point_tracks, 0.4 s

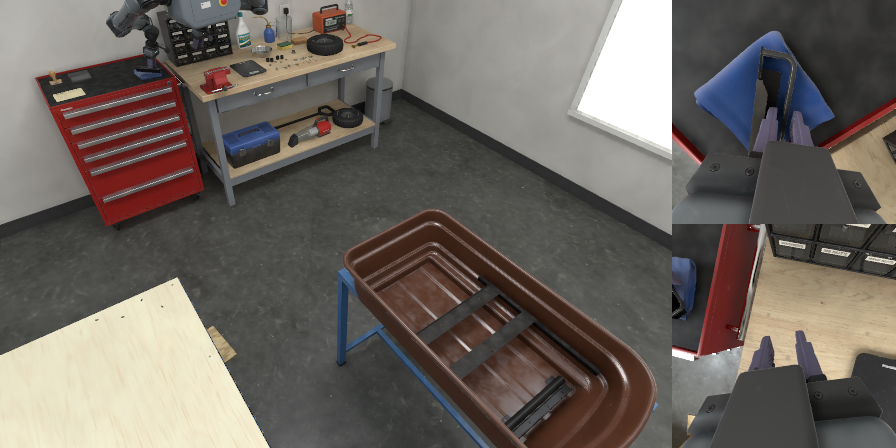R -836 -1080 2597, -42 47 78, 53 -57 63, 31. L -1104 -940 2575, -29 67 68, 15 -67 73, 20. Base. Camera 2049, 0 -74 -68
0: (200.0, 27.9, 2.504)
1: (193.4, 45.6, 2.581)
2: (199.7, 43.0, 2.614)
10: (150.8, 47.0, 2.494)
11: (152.3, 64.8, 2.590)
12: (149.1, 67.4, 2.560)
base: (0.000, 0.000, 0.000)

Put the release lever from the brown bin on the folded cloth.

0: (200.0, 27.9, 2.504)
1: (193.4, 45.6, 2.581)
2: (199.6, 43.0, 2.613)
10: (149.9, 44.1, 2.482)
11: (151.4, 62.0, 2.578)
12: (148.3, 64.7, 2.549)
